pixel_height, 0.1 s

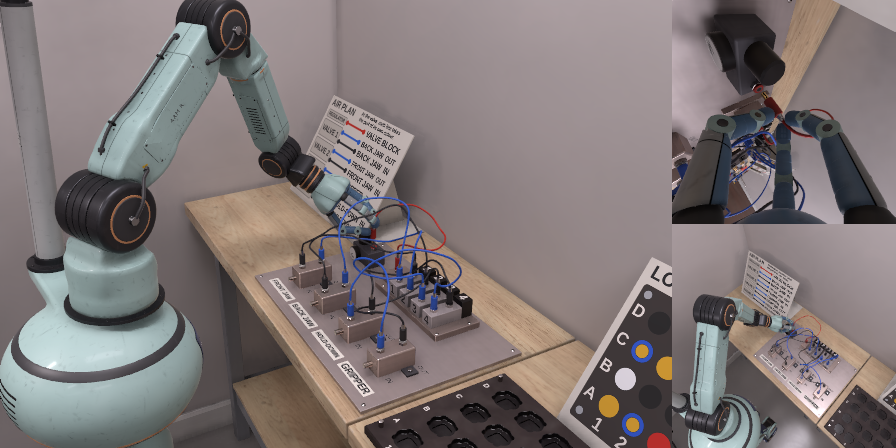R 69 647 1329, 79 59 -13, 61 -79 8, 11, tips 0 -21 146, 9 5 148, -8 4 147. Camera 755, -1 44 90, 100 2 0

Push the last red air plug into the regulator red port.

R371223105499500500497i498499499m502500499
